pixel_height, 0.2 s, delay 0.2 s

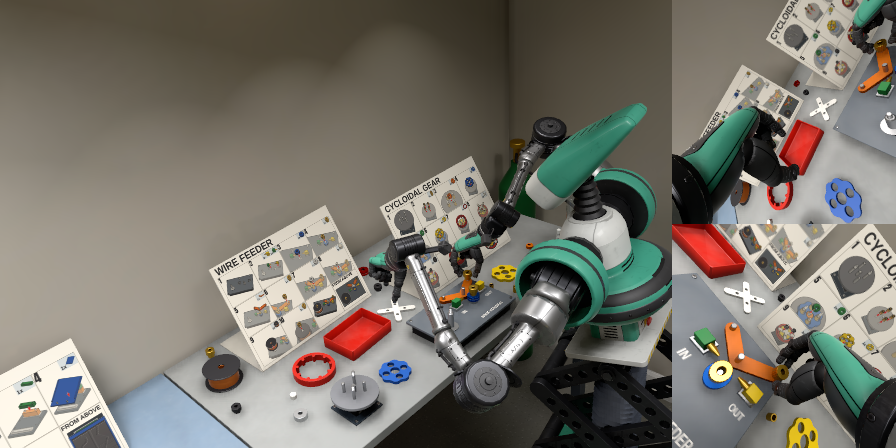R 244 1091 1645, 1 100 0, -88 1 48, 26, tips 14 26 124, 24 67 126, 6 68 126, -10 41 62, -22 40 56. L 19 963 1413, -16 98 6, 25 10 -96, 33, tips 15 -14 124, 15 -79 126, 7 -44 74, -10 -41 66, -21 -39 59. Base. Camera 1169, -6 48 88, 99 12 0

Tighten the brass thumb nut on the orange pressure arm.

R467271078500407501501t501499500i500500500m500500500r500500502l500500501 L390288206500500500501t500500501i500500500m500499499r500500500l500500500 B500500500
